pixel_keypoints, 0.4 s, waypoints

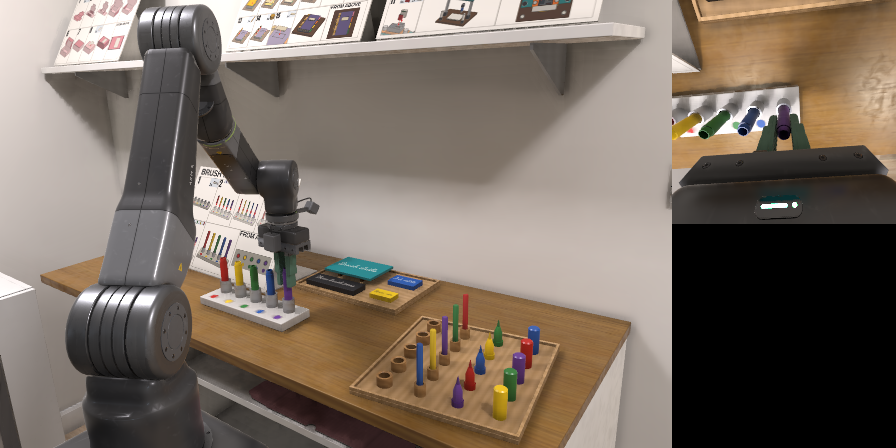R -107 121 1192, 4 96 27, 78 14 -61, 17. Base. Camera 529, -4 -96 -27

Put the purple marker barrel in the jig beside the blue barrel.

R446508501446586500455590503 B500500500
